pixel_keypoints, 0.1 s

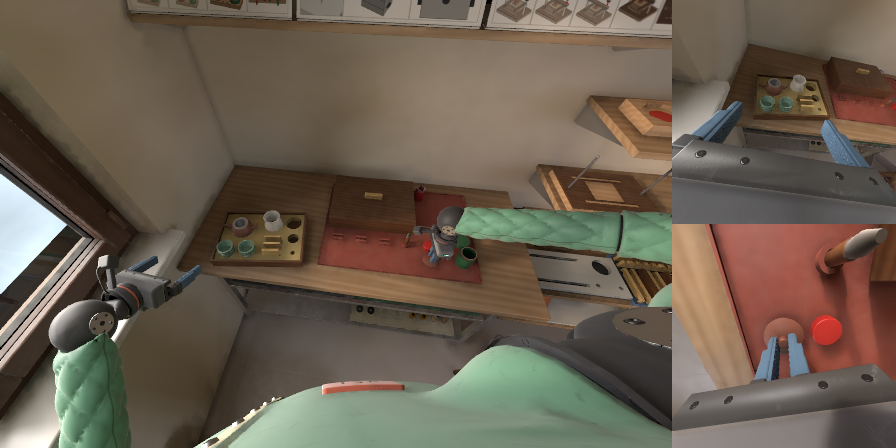R 345 117 957, 0 61 79, 2 -79 61, 14. L -397 103 659, 19 -36 91, 98 17 -14, 110. Base. Head -13 52. Camera 870, 0 -61 -79

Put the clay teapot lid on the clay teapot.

R608514483597548488596539481 L295605500362569500315554500 E501500
